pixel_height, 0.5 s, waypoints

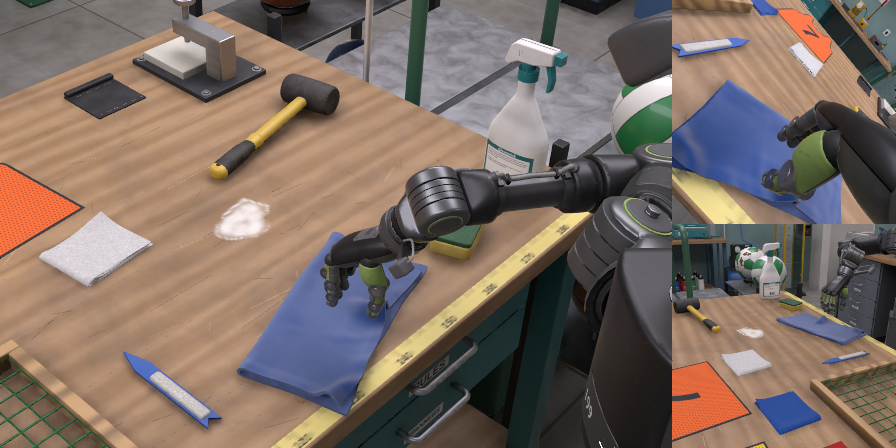R 44 895 1001, 3 100 -7, -85 6 53, 42, tips 16 20 114, 24 77 114, 6 80 114, -11 80 111, -28 81 98. Camera 977, 1 61 79, 100 -2 0

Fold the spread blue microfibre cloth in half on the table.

R378260074503434513501t500500500i500504500m500500500r500500500l500500500
